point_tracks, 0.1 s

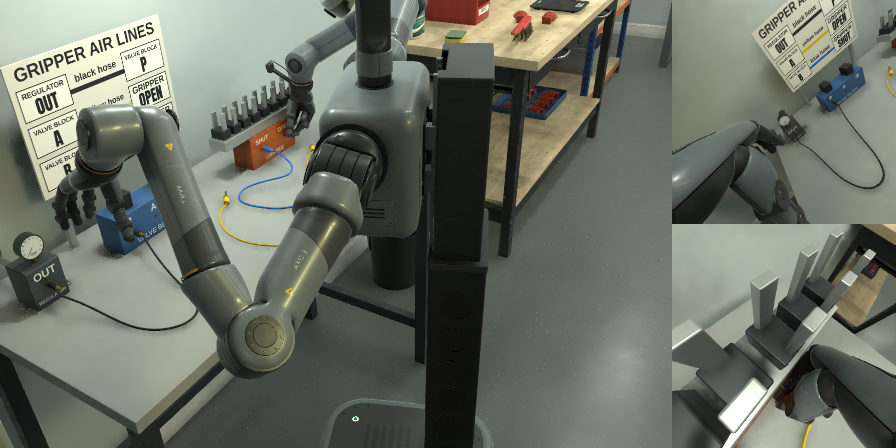R -132 -267 1905, -31 94 13, 35 -1 94, 0, tips 16 44 122, 24 51 125, 6 48 123, -14 42 56. L -378 1 1073, 6 85 53, 81 27 -52, 96, tips 17 13 122, 29 -106 123, 6 -107 125, -18 -107 121. Base. Camera 1687, -6 -85 -53
0: (302.1, 91.0, 1.889)
1: (288.0, 130.5, 1.895)
2: (290.8, 131.4, 1.914)
3: (0.016, 0.044, 0.122)
4: (0.024, 0.051, 0.125)
5: (0.006, 0.048, 0.123)
6: (-0.014, 0.042, 0.056)
10: (84.6, 157.5, 1.010)
11: (126.4, 233.4, 1.043)
12: (81.9, 214.1, 1.103)
13: (0.017, 0.013, 0.122)
14: (0.029, -0.106, 0.123)
15: (0.006, -0.107, 0.125)
16: (-0.018, -0.107, 0.121)
base: (0.000, 0.000, 0.000)

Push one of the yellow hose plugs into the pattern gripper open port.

0: (298.8, 89.8, 1.896)
1: (285.1, 129.4, 1.901)
2: (287.8, 130.2, 1.919)
3: (0.021, 0.068, 0.110)
4: (0.023, 0.037, 0.118)
5: (0.006, 0.038, 0.117)
6: (-0.014, 0.042, 0.057)
10: (84.7, 157.4, 1.009)
11: (126.5, 233.4, 1.043)
12: (82.0, 214.1, 1.103)
